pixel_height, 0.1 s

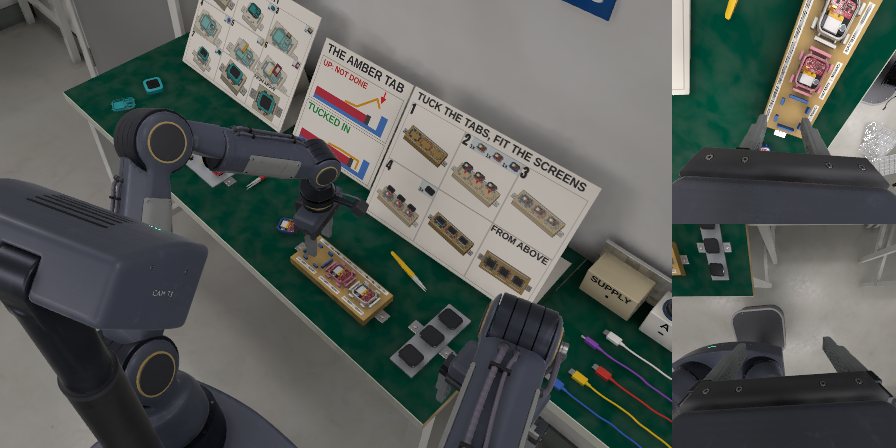R 193 801 341, 0 100 0, 75 0 -66, 110. L -31 1027 822, 0 100 0, -50 0 -87, 48. Camera 1085, 0 76 65, 100 0 0

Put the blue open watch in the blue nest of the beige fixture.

R481420284500500500500 L302225058500487500500
